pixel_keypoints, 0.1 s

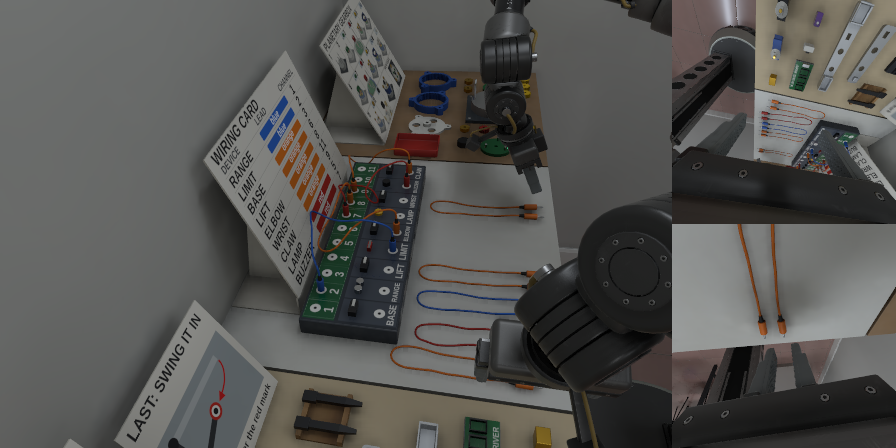R 407 -85 1121, 46 70 55, 4 -63 78, 21. L 210 161 566, 17 44 88, -97 -8 22, 100. Base. Camera 739, -8 -78 -63

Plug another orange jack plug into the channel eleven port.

R675374506696449503692432503 L722688500 B500500500
